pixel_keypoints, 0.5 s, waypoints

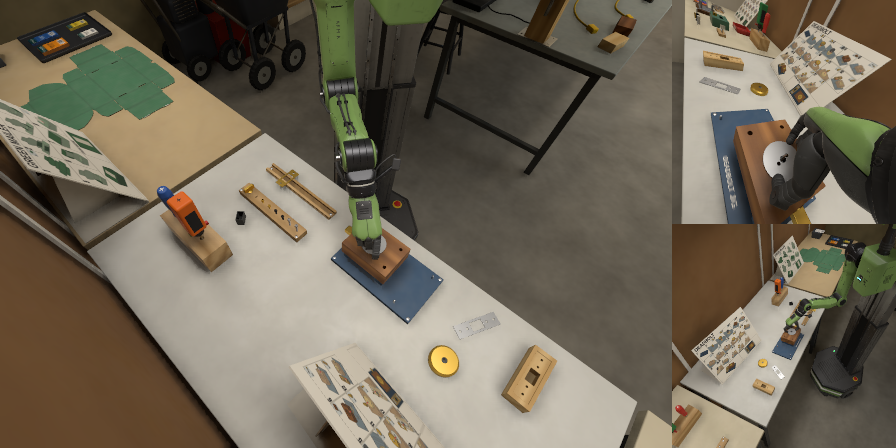R 92 46 828, 15 55 82, 1 83 -56, 34, tips 15 14 112, 15 80 114, 6 45 63, -10 43 56. Base. Camera 806, 1 -54 -84

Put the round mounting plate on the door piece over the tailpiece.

R542485499535518495539537506t499511498i501488497m500500500r500500500 B500500500
